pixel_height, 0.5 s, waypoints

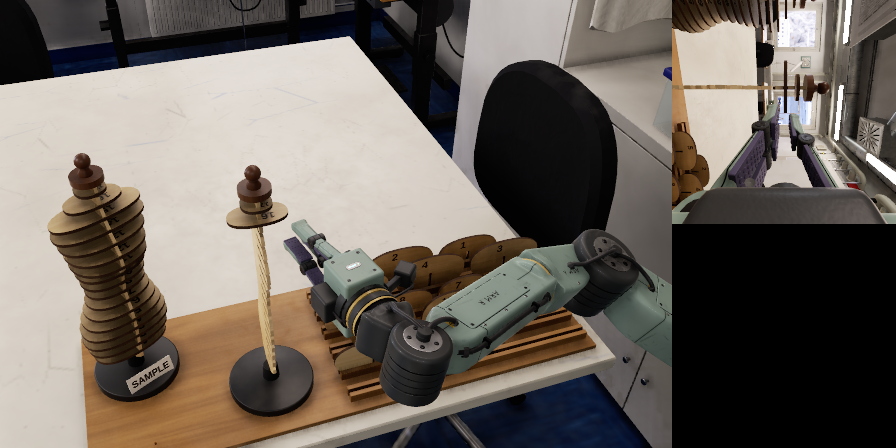R -43 586 705, -51 1 86, 0 -100 1, 12. Base. Camera 950, 0 62 78, 100 0 0

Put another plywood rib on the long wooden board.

R299233365501499501500 B500500500
